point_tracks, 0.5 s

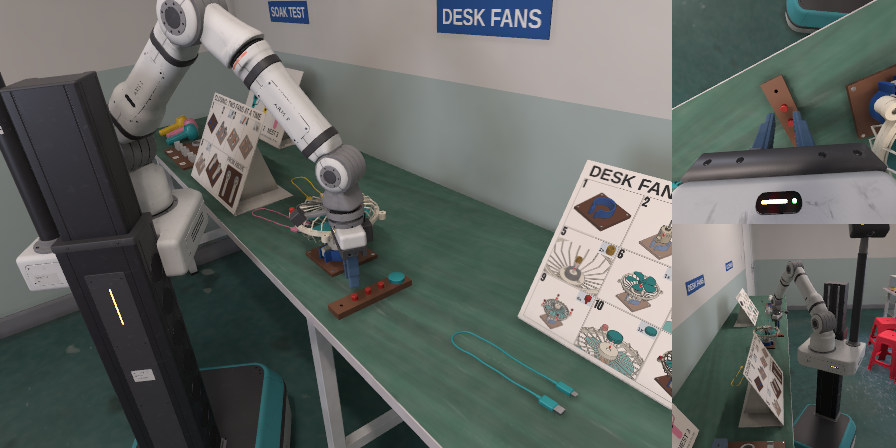R 32 102 953, 11 88 46, -20 -43 88, 25. Base. Camera 603, -11 -88 -46
0: (345.3, 220.7, 0.898)
1: (353.9, 281.8, 0.933)
2: (348.7, 269.5, 0.973)
base: (0.000, 0.000, 0.000)

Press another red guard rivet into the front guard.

0: (347.6, 239.3, 0.917)
1: (356.2, 298.2, 0.953)
2: (350.9, 285.4, 0.993)
